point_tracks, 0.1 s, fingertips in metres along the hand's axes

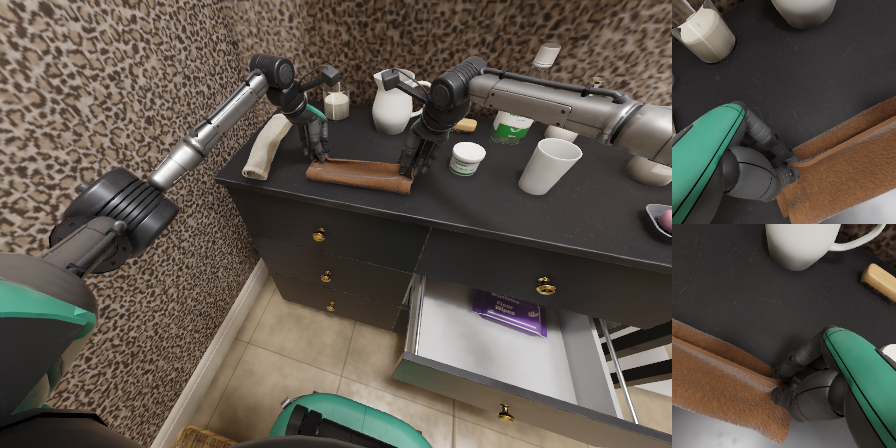R 153 -127 583, -25 74 63, 32 -55 77, 0, tips 14 42 124, 24 54 127, 2 52 126, -12 44 120, -28 49 110. L -33 -169 635, 18 83 52, -30 55 -78, 0, tips 16 -39 124, 21 -52 126, 5 -51 125, -13 -47 122, -28 -48 109. Base. Head 18 42. Camera 1264, -5 -64 -77
0: (426.9, 114.7, 0.508)
1: (401.4, 169.1, 0.575)
2: (402.4, 165.8, 0.591)
3 thumb: (0.014, 0.042, 0.124)
4 index: (0.024, 0.054, 0.127)
5 middle: (0.002, 0.052, 0.126)
6 ring: (-0.012, 0.044, 0.120)
7 little: (-0.028, 0.049, 0.110)
10: (310.4, 102.9, 0.573)
11: (320.2, 156.3, 0.627)
12: (323.0, 153.5, 0.643)
13 thumb: (0.016, -0.039, 0.124)
14 index: (0.021, -0.052, 0.126)
15 middle: (0.005, -0.051, 0.125)
16 ring: (-0.013, -0.047, 0.122)
17 little: (-0.028, -0.048, 0.109)
base: (0.000, 0.000, 0.000)
head: (0.315, 0.732)

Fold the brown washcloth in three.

0: (427.5, 115.1, 0.512)
1: (402.3, 169.4, 0.578)
2: (403.3, 166.2, 0.594)
3 thumb: (0.019, 0.072, 0.109)
4 index: (0.020, 0.034, 0.118)
5 middle: (0.004, 0.042, 0.121)
6 ring: (-0.011, 0.044, 0.120)
10: (310.6, 103.2, 0.577)
11: (319.9, 156.4, 0.631)
12: (322.7, 153.7, 0.647)
13 thumb: (0.019, -0.070, 0.109)
14 index: (0.019, -0.031, 0.117)
15 middle: (0.005, -0.045, 0.121)
16 ring: (-0.013, -0.047, 0.121)
